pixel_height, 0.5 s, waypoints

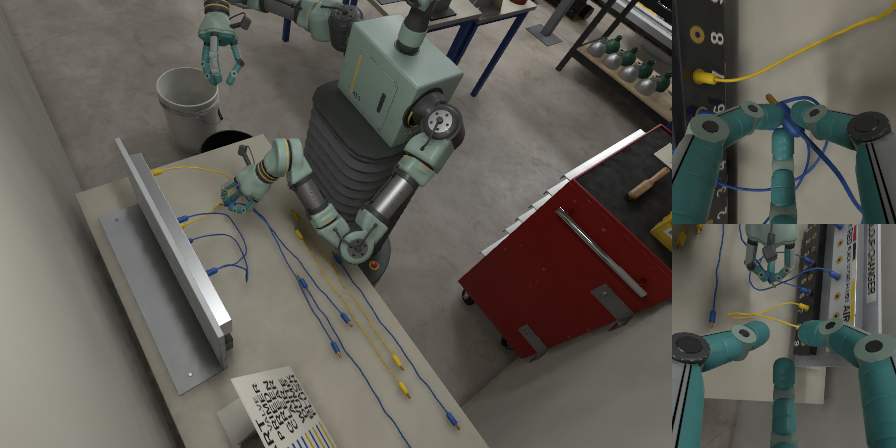R -156 676 836, 15 62 -77, -91 -21 -35, 26, tips 0 -21 146, 18 11 146, -18 11 146. L -105 894 619, -55 83 -5, 34 28 90, 10, tips 0 14 146, 8 -4 145, -13 -8 146. Base. Camera 1018, 17 83 54, 98 -20 0

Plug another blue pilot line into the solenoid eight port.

R220078342500500500501t500500500i501501500m501499500 L205193112494454520490t500496498i499500499m502504499 B500500500
